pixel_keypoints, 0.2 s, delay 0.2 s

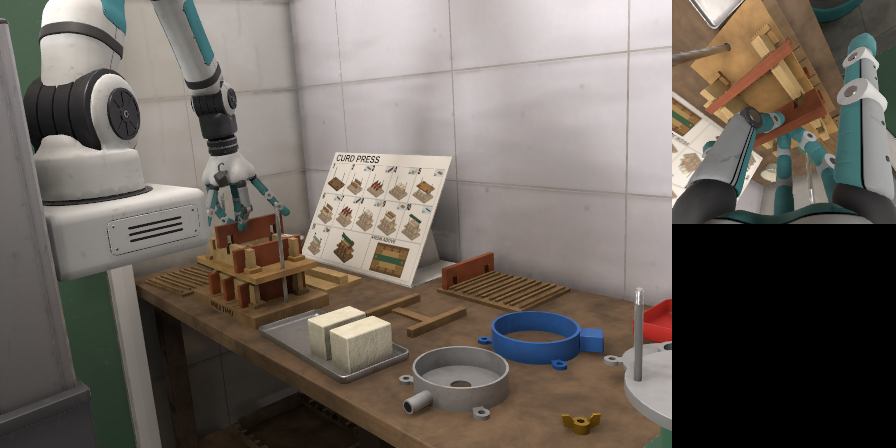R -201 -1 1246, 14 94 30, -62 -15 77, 8, tips 0 -13 146, 100 -33 140, 6 9 145, -7 9 145, -97 -32 142. Base. Camera 423, -9 -97 -21

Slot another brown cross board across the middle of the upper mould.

R393429504407514506401512501t500520486i500500500m495485491r506485490l498499498
